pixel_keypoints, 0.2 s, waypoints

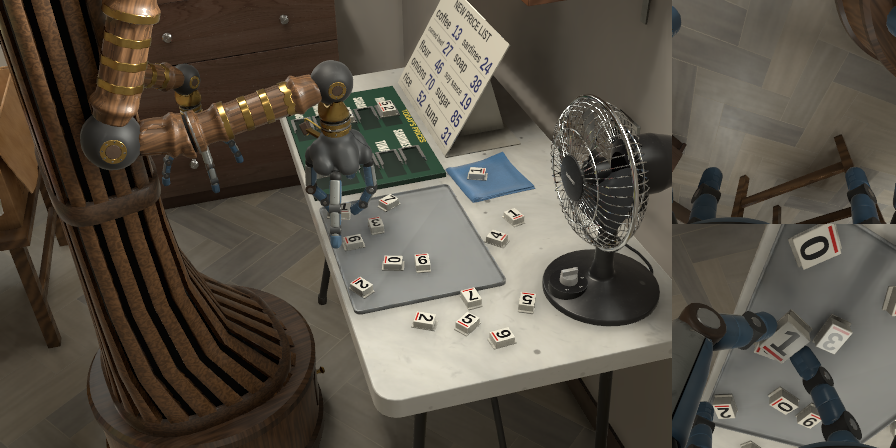R 16 -36 1690, 9 81 58, 99 0 -15, 24, tips 0 -22 179, 124 0 173, 0 22 178, -124 0 173. L -380 -157 2333, 8 81 59, 44 50 -75, 195, tips 0 110 179, 110 0 179, 0 -110 179, -110 0 179. Base. Camera 1774, -8 -81 -58

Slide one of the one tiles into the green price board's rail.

R497380525494452525507453524t500504498i503500498m500495498r496500498 L360362500 B500500500
